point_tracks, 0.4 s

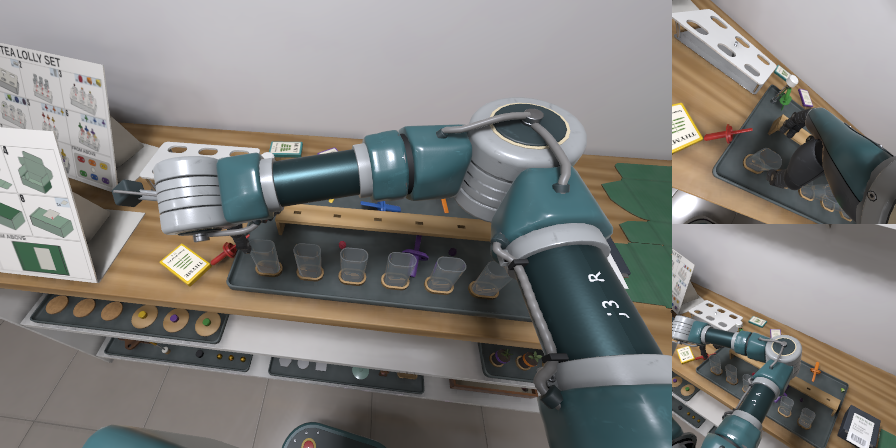R -147 9 526, 0 61 79, 12 -78 61, 61, tips 15 9 124, 24 85 126, 6 85 125, -10 40 66, -21 39 59. Base. Head 15 52. Camera 1442, 0 -62 -79
0: (233.5, 178.3, 0.431)
1: (244.9, 247.0, 0.501)
2: (258.3, 210.5, 0.551)
3: (0.015, 0.009, 0.124)
4: (0.024, 0.085, 0.126)
5: (0.006, 0.085, 0.125)
6: (-0.010, 0.040, 0.066)
7: (-0.021, 0.039, 0.059)
base: (0.000, 0.000, 0.000)
head: (0.256, 0.905)

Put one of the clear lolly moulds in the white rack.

0: (235.4, 184.2, 0.437)
1: (246.5, 251.4, 0.506)
2: (259.5, 214.8, 0.556)
4: (0.024, 0.086, 0.126)
5: (0.007, 0.086, 0.125)
7: (-0.022, 0.039, 0.059)
